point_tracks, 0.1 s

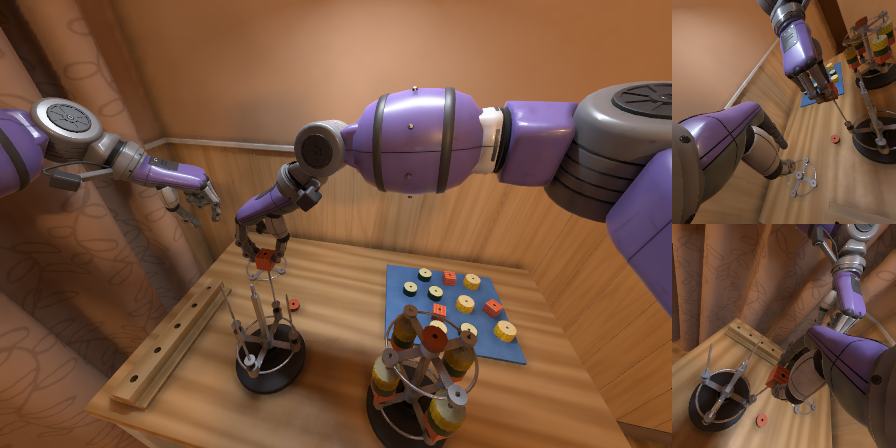R -125 54 436, -4 83 55, -98 -14 14, 24, tips 16 28 124, 23 67 125, 6 67 125, -10 43 56. L -261 -10 488, 10 74 67, -92 32 -22, 10, tips 15 -29 124, 15 -65 125, 7 -43 74, -10 -40 66. Base. Camera 531, 0 -82 -57
0: (255.6, 192.8, 0.370)
1: (276.7, 255.3, 0.433)
2: (253.7, 251.5, 0.439)
3: (0.016, 0.028, 0.124)
4: (0.023, 0.067, 0.125)
5: (0.006, 0.067, 0.125)
6: (-0.010, 0.043, 0.056)
10: (170.9, 163.9, 0.408)
11: (196.1, 220.4, 0.485)
12: (211.5, 215.7, 0.491)
13: (0.015, -0.029, 0.124)
14: (0.015, -0.065, 0.125)
15: (0.007, -0.043, 0.074)
16: (-0.010, -0.040, 0.066)
base: (0.000, 0.000, 0.000)

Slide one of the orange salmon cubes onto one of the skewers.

0: (256.2, 195.7, 0.373)
1: (273.1, 256.7, 0.437)
2: (258.1, 254.2, 0.441)
3: (0.017, 0.037, 0.122)
4: (0.023, 0.062, 0.124)
5: (0.006, 0.063, 0.124)
13: (0.015, -0.029, 0.125)
15: (0.006, -0.043, 0.074)
